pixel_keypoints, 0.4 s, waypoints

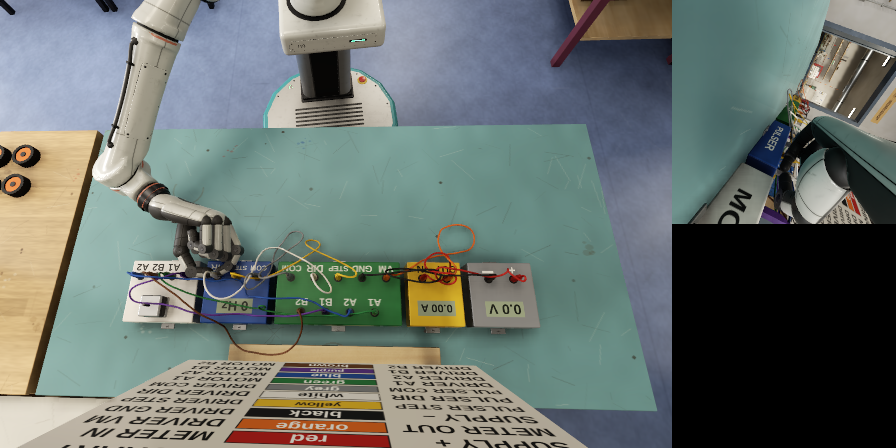R -252 113 721, 22 97 -5, 98 -22 3, 0, tips 21 55 154, 27 78 157, 10 64 89, -15 61 80, -32 60 72. Base. Camera 774, -5 -32 -95

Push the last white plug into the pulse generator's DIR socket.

R368496501375581501384577501t508509496i501491495m500501499r500501499l500500499 B500500500
